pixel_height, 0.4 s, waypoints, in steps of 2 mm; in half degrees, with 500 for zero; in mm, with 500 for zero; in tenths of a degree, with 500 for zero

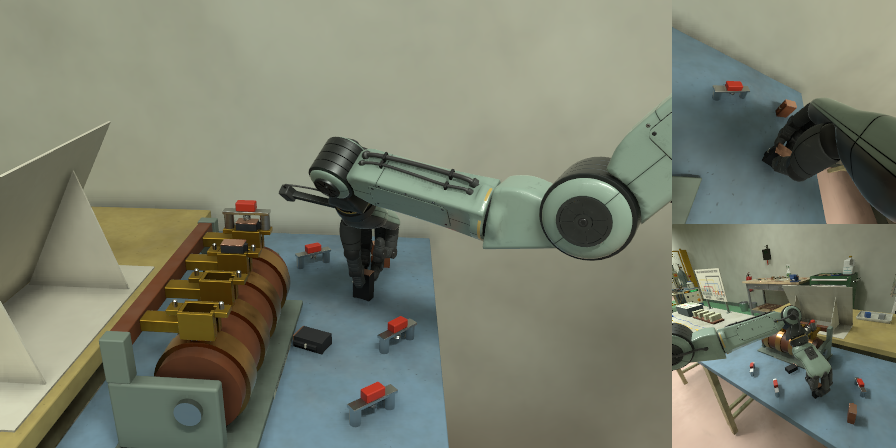R 44 484 941, 0 100 0, 47 0 88, 15, tips 19 39 149, 31 73 150, 8 73 150, -13 49 72. Base. Camera 1332, 0 38 92, 100 1 0

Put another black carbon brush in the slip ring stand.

R363271425500500500486t502517495i499493498m499491497r500502496 B500500500
